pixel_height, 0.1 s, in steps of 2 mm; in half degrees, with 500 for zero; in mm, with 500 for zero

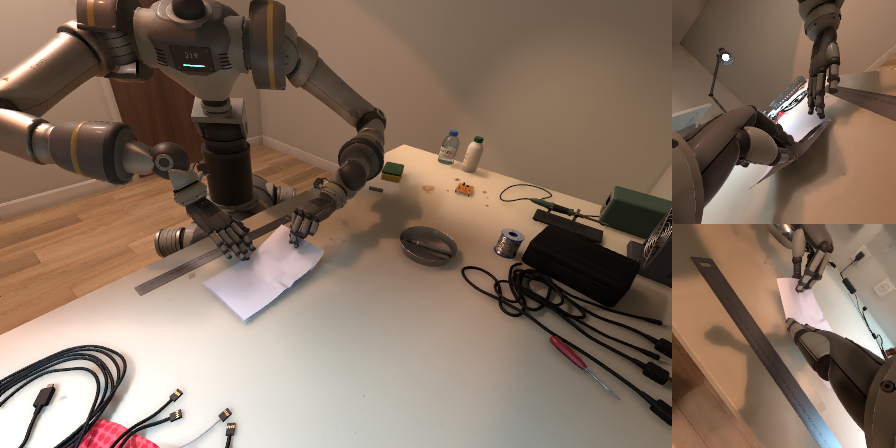R -230 449 557, -9 100 4, 91 10 -39, 19, tips 46 87 62, 22 120 82, 4 118 96, -15 123 80, -34 103 71. L -58 419 544, -31 87 -39, 55 50 67, 0, tips 13 -32 106, 22 -41 105, 6 -42 107, -8 -34 52, -18 -34 47. Camera 1202, 4 56 83, 100 -7 0

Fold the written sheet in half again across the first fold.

R211243382500512501502t500500500i500500500m500505496r500500501l500500500 L295240391t500491497i498504499m500506497r500500500l500500500
